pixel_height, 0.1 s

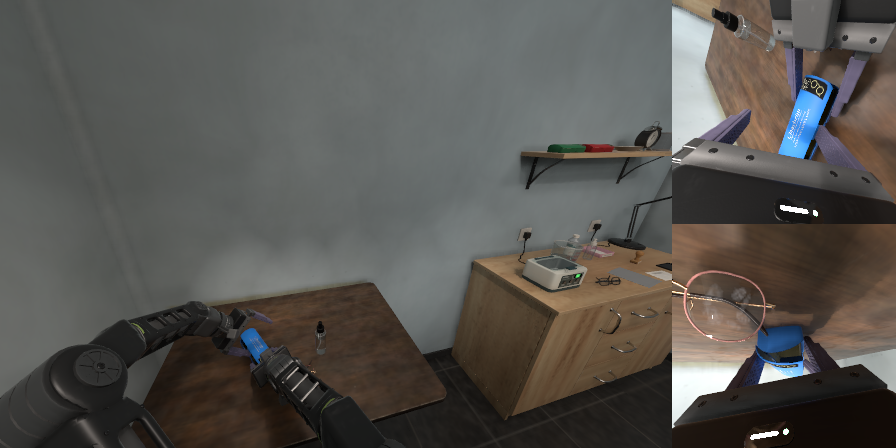R -249 711 558, -48 60 64, -72 15 -68, 65. L -275 652 599, 44 77 46, -53 64 -55, 110. Camera 740, 0 35 94, 100 0 0

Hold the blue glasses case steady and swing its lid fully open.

R262359027500500500540 L257335088500500500500
